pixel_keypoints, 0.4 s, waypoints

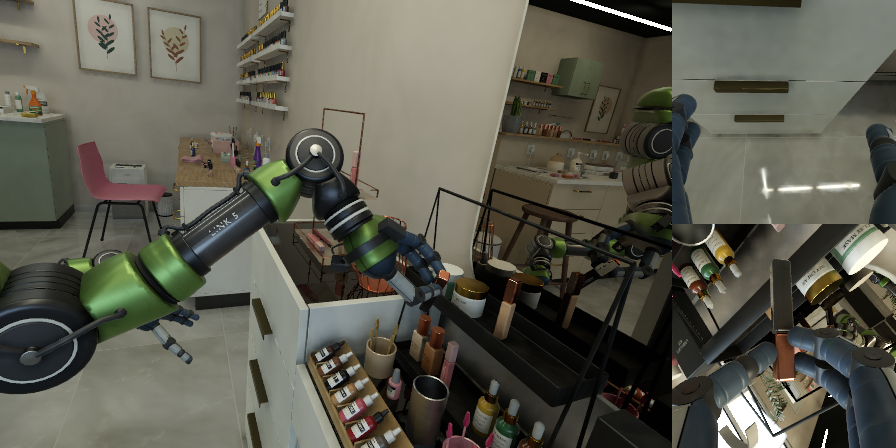R 138 80 526, 78 47 41, 9 -74 67, 9, tips 0 -14 144, 12 11 145, -12 13 146. L -351 269 874, 65 62 44, 28 34 -90, 126, tips 0 75 145, 12 -74 147, -12 -74 147. Camera 1231, 11 -95 -30

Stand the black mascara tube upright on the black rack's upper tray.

R590501314652592335641580339t500510497i500494497m500488494 L309628500350697500355641500
